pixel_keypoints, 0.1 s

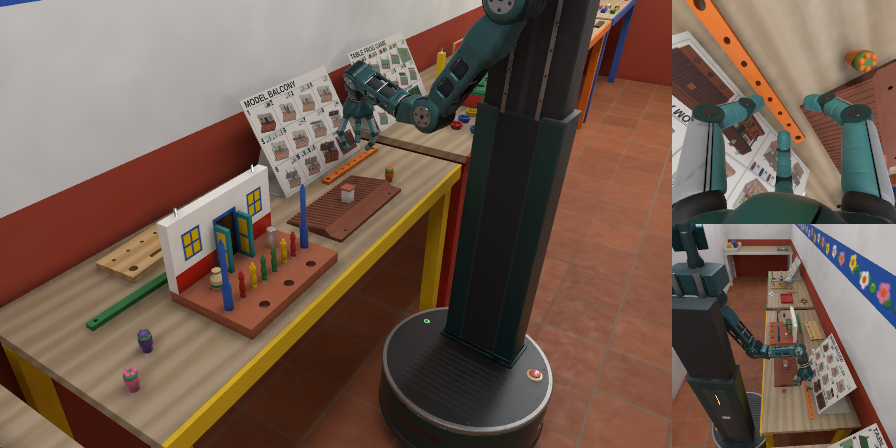R 66 -250 1698, 0 85 52, -7 52 -85, 54, tips 0 -35 153, 31 18 153, -31 18 153. Base. Camera 774, 0 -85 -53

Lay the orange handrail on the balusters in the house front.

R518329514518375516517391512t500500500i500500500m500500500 B500500500
